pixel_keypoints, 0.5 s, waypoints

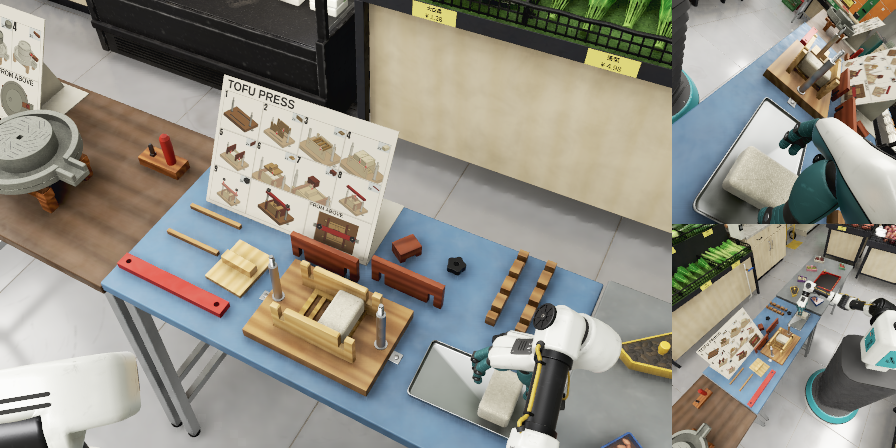R 297 284 1264, 4 65 76, -88 -33 33, 72, tips 15 3 125, 24 90 125, 6 90 125, -10 40 66, -22 39 59. Base. Camera 1228, -4 -65 -76

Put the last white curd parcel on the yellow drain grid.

R674693511692761509639727511t500496500i500504500m500504500r500500500l500500500 B500500500
